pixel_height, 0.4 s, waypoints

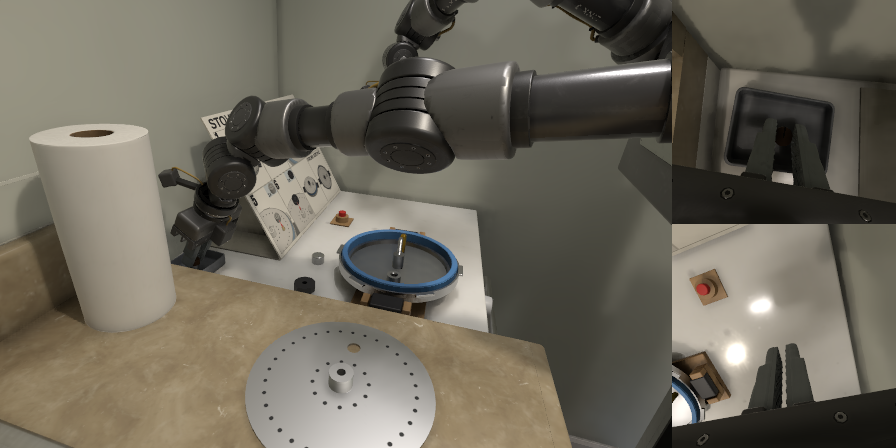R 143 231 917, 0 100 0, 38 0 92, 6. L -245 358 597, -43 88 20, 42 0 91, 16. Base. Camera 391, 2 43 90, 100 -4 0

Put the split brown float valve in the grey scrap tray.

R389151161500500500502 L193256032500500500484 B500500500
